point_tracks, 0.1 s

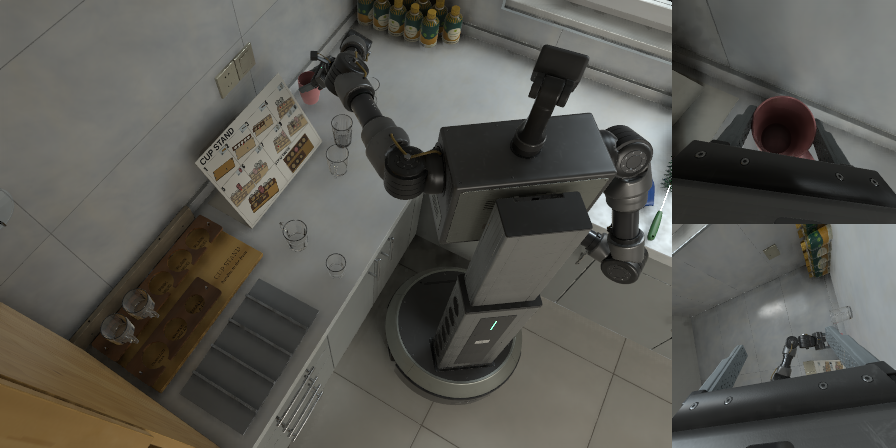R 498 -269 1582, -47 -84 27, -17 39 91, 110. L -103 -509 1827, -68 11 73, 34 -83 44, 74. Base. Camera 1468, -5 -49 -87
0: (518.3, 167.5, 1.550)
1: (506.4, 124.1, 1.524)
2: (487.0, 147.0, 1.641)
10: (328.6, 69.4, 1.740)
11: (310.9, 71.0, 1.848)
12: (301.2, 89.6, 1.807)
base: (0.000, 0.000, 0.000)

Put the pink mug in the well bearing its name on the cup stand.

0: (518.4, 167.6, 1.550)
1: (506.4, 124.3, 1.523)
2: (487.1, 147.1, 1.641)
10: (329.2, 62.6, 1.689)
11: (311.7, 64.8, 1.797)
12: (301.4, 81.4, 1.761)
